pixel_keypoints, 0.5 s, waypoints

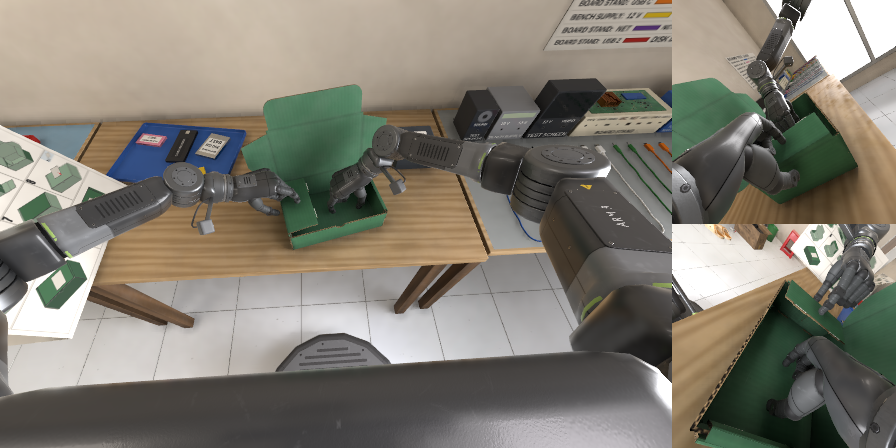R 26 -45 740, 0 52 86, -97 19 -12, 38, tips 15 10 125, 15 81 125, 6 44 73, -10 41 65, -21 39 58. L -124 -44 663, 42 35 84, -85 47 23, 29, tips 15 -17 124, 15 -78 125, 6 -44 74, -10 -40 66, -21 -39 59. Base. Head -3 58. Camera 1406, 0 -52 -85

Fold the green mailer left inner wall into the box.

R511438517522476515498483515t500501500i501502500m500500499r500500500l500500500 L437433528444482518459473539t500500500i500501499m500500500r500500499l500500500 B500500500
